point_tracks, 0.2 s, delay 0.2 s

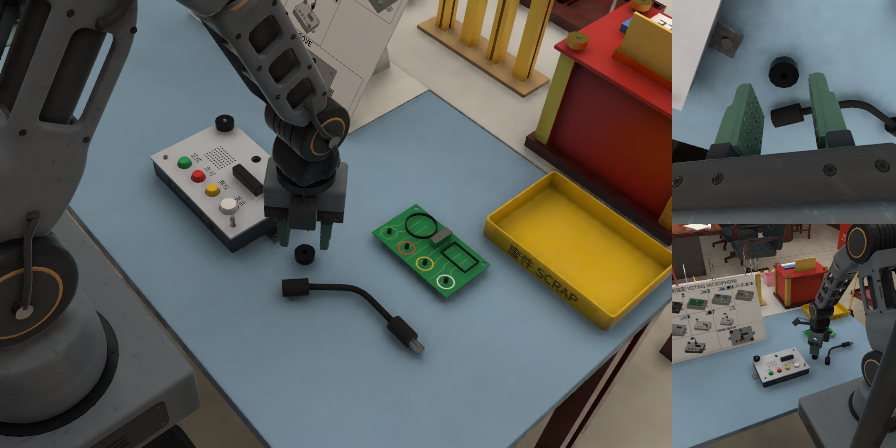R -39 9 963, -4 65 76, 100 8 -2, 40. Base. Camera 787, 4 -66 -75
0: (305.5, 162.9, 0.872)
1: (281.0, 228.3, 0.963)
2: (327.8, 232.2, 0.963)
base: (0.000, 0.000, 0.000)

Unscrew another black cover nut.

0: (286.1, 113.0, 0.872)
1: (268.7, 174.6, 0.973)
2: (304.9, 196.4, 0.951)
